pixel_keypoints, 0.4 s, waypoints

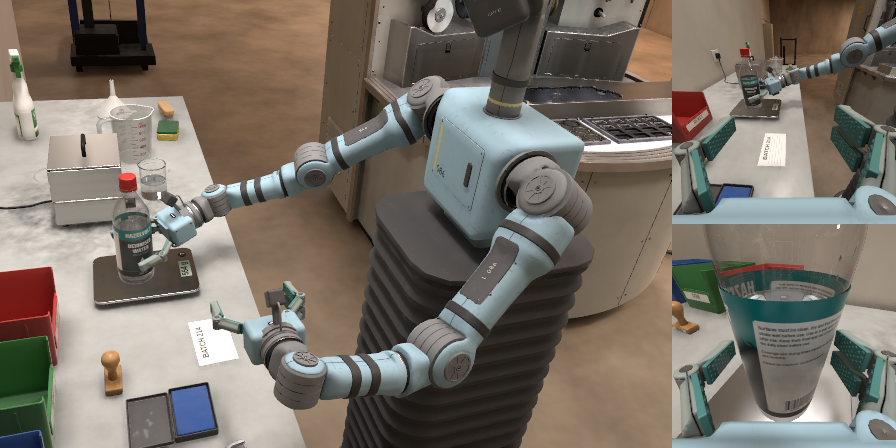R -446 62 1315, -75 50 -44, -66 -45 60, 112. L -140 127 1018, -40 -36 84, 92 -13 38, 112. Camera 870, 9 -84 -53

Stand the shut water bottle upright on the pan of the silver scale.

R345492503311555505285514502 L438668500452601500376623500
